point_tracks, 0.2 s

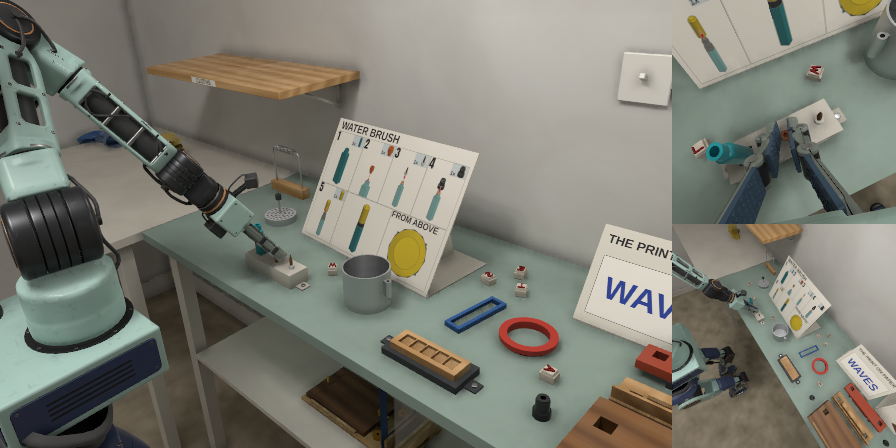R -132 58 1244, 57 55 61, 52 33 -79, 12. Base. Camera 638, -7 -90 -43
0: (236.6, 219.0, 1.171)
1: (270.8, 247.3, 1.257)
2: (277.3, 252.8, 1.231)
base: (0.000, 0.000, 0.000)

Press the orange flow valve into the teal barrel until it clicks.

0: (236.5, 218.6, 1.171)
1: (271.0, 247.1, 1.255)
2: (277.0, 252.1, 1.232)
